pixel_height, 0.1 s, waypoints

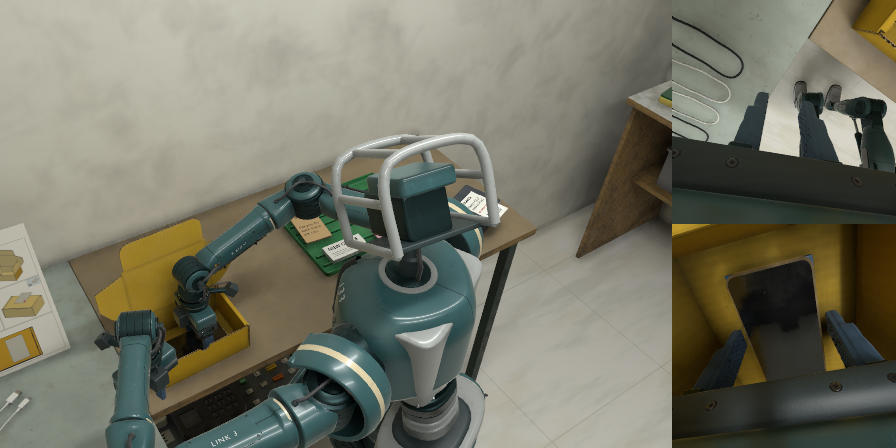R -249 1257 1015, 0 100 0, 59 0 -81, 82. L -293 1141 769, 0 100 0, 60 0 80, 32. Base. Camera 1274, 3 66 75, 100 -5 0

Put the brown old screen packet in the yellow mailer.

R203320066500502500500 L151399133500500500500 B500500500
